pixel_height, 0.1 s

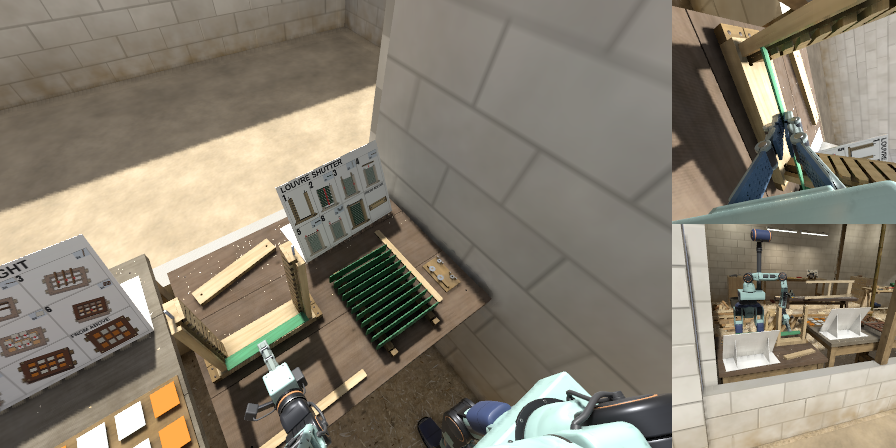R -179 848 220, -49 50 72, -27 -87 42, 4. Base. Camera 948, 1 79 61, 100 -1 0

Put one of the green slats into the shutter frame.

R263345091500500500496 B500500500
